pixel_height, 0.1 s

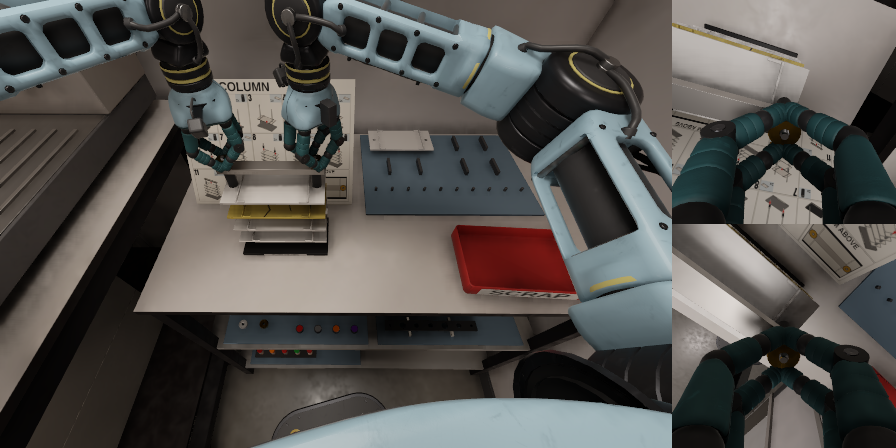R -37 323 385, 0 100 0, 78 0 63, 0, tips 20 -4 129, 19 5 129, -19 2 128, -19 -6 130. L -201 324 386, -1 100 0, -96 -1 -27, 0, tips 19 5 129, 19 -3 129, -19 -5 129, -19 3 129. Base. Camera 574, 0 80 60, 100 0 0

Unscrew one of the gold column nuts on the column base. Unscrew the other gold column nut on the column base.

R314156253500535501515t499488503i500511502m500514503r500490501 L221156252500535500515t499511502i500487502m500488502r500513503 B500500500
